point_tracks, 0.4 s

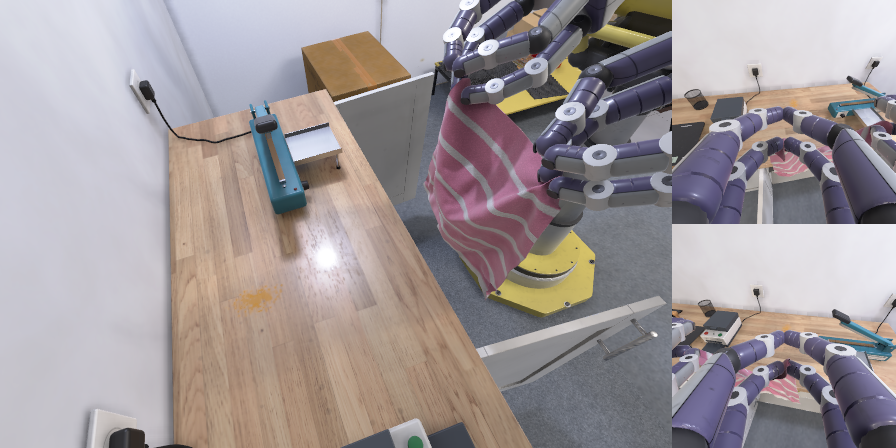R 191 -221 489, -74 65 17, -47 -68 56, 0, tips 30 -8 235, 29 10 236, -29 12 236, -29 -11 236. L 252 -69 370, -83 42 36, -14 -78 61, 0, tips 29 7 235, 29 -11 235, -29 -12 235, -29 12 235. Camera 1469, -8 -60 -79
0: (534.9, 9.7, 0.468)
1: (470.6, 75.2, 0.483)
2: (461.2, 69.3, 0.494)
3: (0.030, -0.008, 0.235)
4: (0.029, 0.010, 0.236)
5: (-0.029, 0.012, 0.236)
6: (-0.029, -0.011, 0.236)
10: (694.4, 100.3, 0.327)
11: (557.7, 154.6, 0.376)
12: (567.7, 166.7, 0.364)
13: (0.029, 0.007, 0.235)
14: (0.029, -0.011, 0.235)
15: (-0.029, -0.012, 0.235)
16: (-0.029, 0.012, 0.235)

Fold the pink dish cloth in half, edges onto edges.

0: (534.7, 9.7, 0.468)
1: (470.5, 75.2, 0.483)
2: (461.0, 69.3, 0.495)
3: (0.030, 0.022, 0.219)
4: (0.029, -0.036, 0.210)
5: (-0.029, -0.033, 0.210)
6: (-0.029, 0.033, 0.210)
10: (694.4, 100.3, 0.327)
11: (557.6, 154.5, 0.376)
12: (567.6, 166.6, 0.364)
13: (0.029, -0.021, 0.219)
14: (0.029, 0.031, 0.211)
15: (-0.029, 0.031, 0.211)
16: (-0.029, -0.031, 0.211)
